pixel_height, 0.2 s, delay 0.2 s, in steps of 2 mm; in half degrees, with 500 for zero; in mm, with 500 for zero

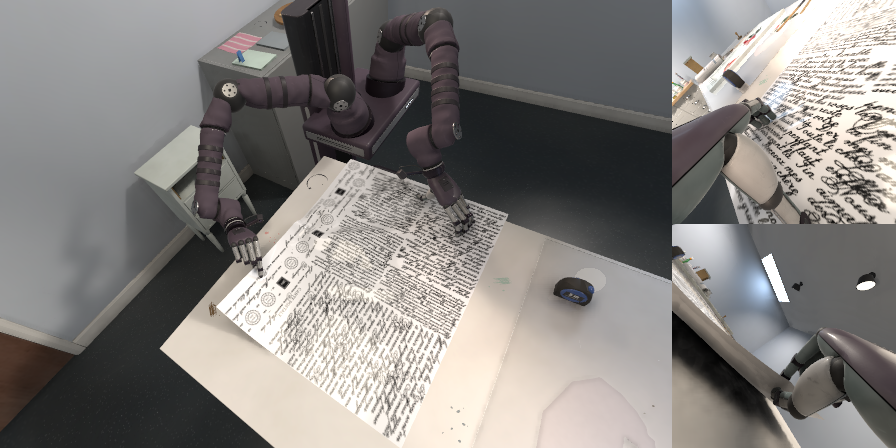R -330 810 419, 27 52 -81, 51 -79 -34, 0, tips 14 35 139, 15 44 142, 7 37 66, -9 36 57, -23 35 52. L 204 860 603, 1 100 -2, -52 2 85, 114, tips 16 48 120, 21 -133 123, 4 -133 123, -12 -134 119, -31 -134 100. Camera 1754, -11 81 57, 99 13 0

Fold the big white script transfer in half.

R270273472500501500500t502517494i504482491m500500500r500499500l500499500 L448217445500500500500t499499501i500500500m499501501r500500499l500500500
